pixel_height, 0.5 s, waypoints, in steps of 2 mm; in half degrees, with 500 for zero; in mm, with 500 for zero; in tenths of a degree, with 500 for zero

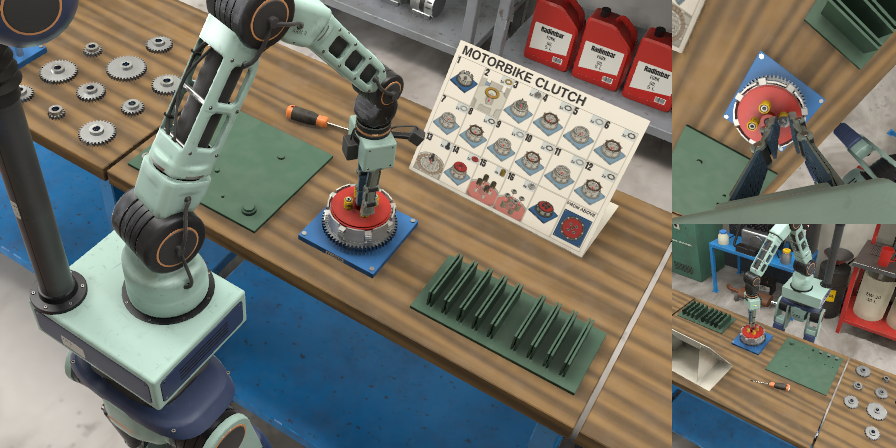R 108 1115 1132, 0 100 0, 29 0 -96, 18. Base. Camera 2113, 3 72 69, 100 -5 0

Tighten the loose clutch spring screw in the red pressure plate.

R365200499500630500482 B500500500
